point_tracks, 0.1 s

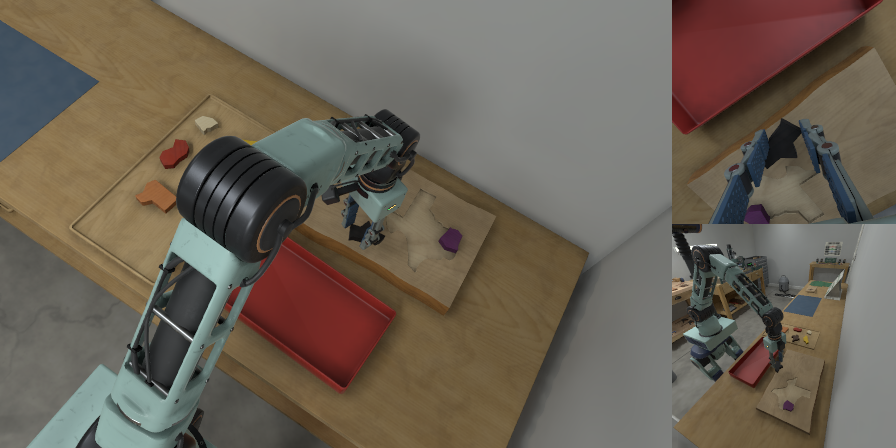R 43 10 1043, -13 48 87, -61 -73 31, 44. Base. Camera 1015, 12 -47 -87
0: (369.1, 195.5, 0.938)
1: (368.1, 240.7, 1.033)
2: (347.4, 216.1, 1.053)
base: (0.000, 0.000, 0.000)

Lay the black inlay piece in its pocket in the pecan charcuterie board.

0: (399.5, 200.1, 0.946)
1: (394.7, 242.4, 1.043)
2: (375.8, 222.1, 1.059)
